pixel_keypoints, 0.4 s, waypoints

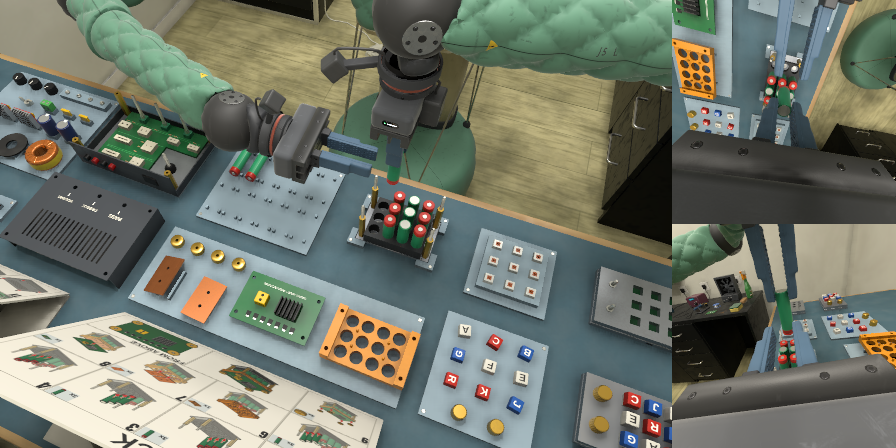R 43 -91 688, 95 29 -12, -31 78 -54, 23. L 82 -98 642, 1 52 85, 37 -80 48, 17. Base. Camera 698, -1 -52 -86

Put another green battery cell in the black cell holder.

R397341475476368547476392537 L553316506548406498542422511 B500500500
